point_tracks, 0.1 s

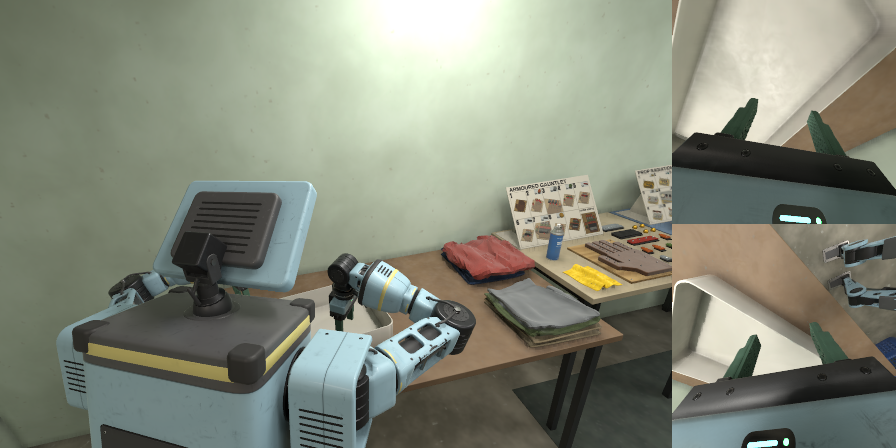R 29 311 1005, 4 89 46, -41 43 -80, 70. L -337 270 1179, 14 89 43, -67 -23 70, 70. Base. Camera 906, -9 -91 -40
0: (343.2, 292.9, 0.950)
1: (349.7, 313.9, 1.041)
2: (338.3, 333.6, 0.969)
10: (233.2, 269.9, 1.127)
11: (236.7, 292.4, 1.211)
12: (248.4, 302.2, 1.147)
base: (0.000, 0.000, 0.000)

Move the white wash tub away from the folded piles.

0: (355.0, 288.2, 0.942)
1: (362.4, 310.1, 1.032)
2: (347.3, 329.3, 0.961)
10: (224.3, 272.4, 1.093)
11: (227.7, 295.3, 1.178)
12: (242.0, 304.9, 1.116)
